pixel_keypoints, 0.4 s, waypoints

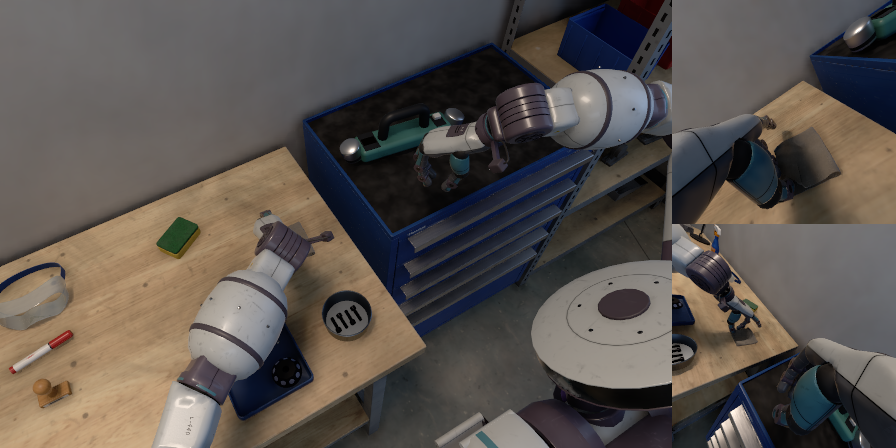R 218 -93 1051, 3 57 82, -86 -41 31, 20, tips 22 38 153, 30 78 154, 6 78 154. L -140 72 1191, 1 53 85, 50 73 -47, 58, tips 22 -41 152, 35 -167 131, 6 -72 154. Camera 1032, -3 -57 -82

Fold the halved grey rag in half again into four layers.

R609374500608438501593428499t500499500m500499500 L436506504448561505436528502t501499500i500500501
